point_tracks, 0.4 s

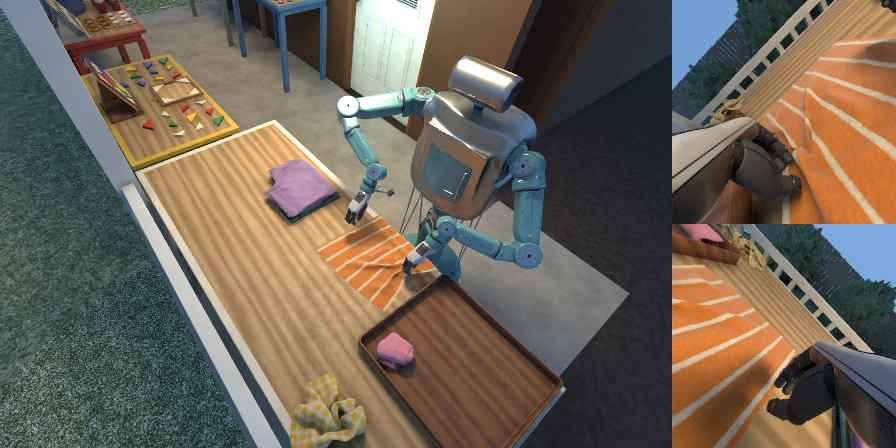R 84 -17 1453, -4 64 77, -74 50 -45, 18, tips 15 31 124, 21 63 126, 4 63 125. L 293 170 1357, -4 64 77, 80 -44 41, 18, tips 15 -30 125, 21 -63 125, 4 -64 125. Base. Camera 1970, 4 -64 -77
0: (357.8, 199.1, 1.360)
1: (358.4, 216.7, 1.461)
2: (352.0, 221.2, 1.444)
3: (0.015, 0.031, 0.124)
4: (0.021, 0.063, 0.126)
5: (0.004, 0.063, 0.125)
10: (417.1, 248.8, 1.265)
11: (413.6, 264.2, 1.365)
12: (406.6, 269.1, 1.350)
13: (0.015, -0.030, 0.125)
14: (0.021, -0.063, 0.125)
15: (0.004, -0.064, 0.125)
base: (0.000, 0.000, 0.000)

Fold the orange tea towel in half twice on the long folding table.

0: (357.8, 199.3, 1.361)
1: (358.4, 216.9, 1.462)
2: (352.0, 221.4, 1.445)
4: (0.021, 0.063, 0.125)
10: (417.5, 247.3, 1.235)
11: (414.2, 263.3, 1.335)
12: (406.9, 268.1, 1.320)
15: (0.004, -0.063, 0.125)
